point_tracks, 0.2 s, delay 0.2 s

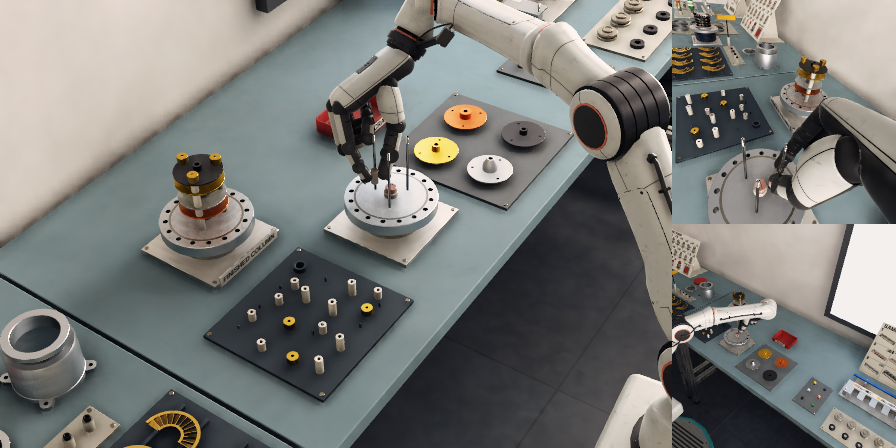R 57 -86 1605, 12 95 27, -98 16 -10, 0, tips 22 49 177, 23 77 178, 9 63 94, -14 59 84, -31 58 76. Base. Camera 1079, -5 -75 -66
0: (362.0, 94.7, 1.572)
1: (376.9, 168.0, 1.606)
2: (364.7, 169.9, 1.604)
3: (0.022, 0.049, 0.177)
4: (0.023, 0.077, 0.178)
5: (0.009, 0.063, 0.094)
6: (-0.014, 0.059, 0.084)
7: (-0.031, 0.058, 0.076)
base: (0.000, 0.000, 0.000)

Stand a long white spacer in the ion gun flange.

0: (362.8, 102.6, 1.581)
1: (378.1, 175.2, 1.615)
2: (364.4, 177.2, 1.613)
3: (0.021, 0.047, 0.177)
4: (0.023, 0.080, 0.178)
5: (0.009, 0.063, 0.093)
6: (-0.013, 0.059, 0.083)
7: (-0.030, 0.058, 0.076)
